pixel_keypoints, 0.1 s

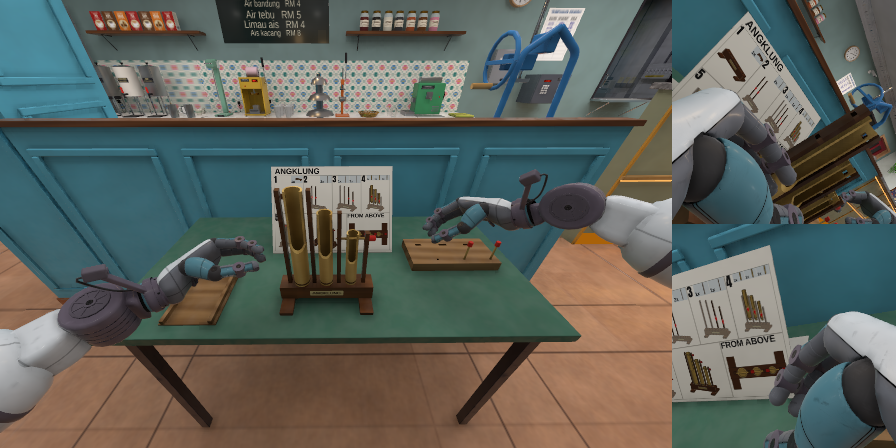R 257 22 581, -76 56 33, 5 -46 89, 24, tips 21 36 153, 34 80 155, 9 80 154. L -175 74 471, 100 0 1, 1 55 -84, 20, tips 21 -38 153, 30 -78 154, 5 -78 155. Base. Head 0 33. Camera 522, 0 -84 -55

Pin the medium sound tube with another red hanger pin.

R646461507609517514602502523t500500500i500500500m500500500 L359551500412563494419540505t500500500i500500500 B500500500
